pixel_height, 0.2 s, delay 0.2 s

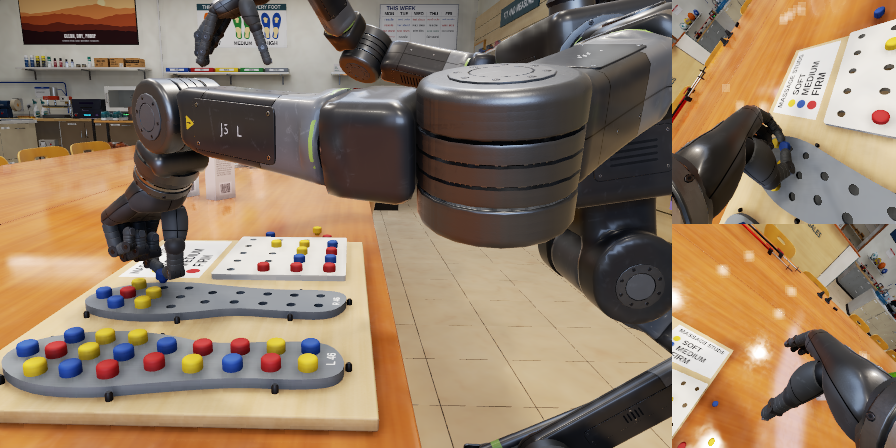R -180 -93 901, 0 100 0, -100 0 6, 96, tips 15 -12 123, 21 106 124, 4 106 125, -13 107 122, -28 104 102. L -210 198 560, 0 100 0, 71 0 -70, 4, tips 18 -33 106, 18 -60 108, 7 -44 65, -10 -42 58, -22 -41 53. Camera 230, 0 22 97, 100 -1 0

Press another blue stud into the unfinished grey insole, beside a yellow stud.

R233057323500500500500 L161281028500500500496t500498498i500503499m500501500r500500500l501501499
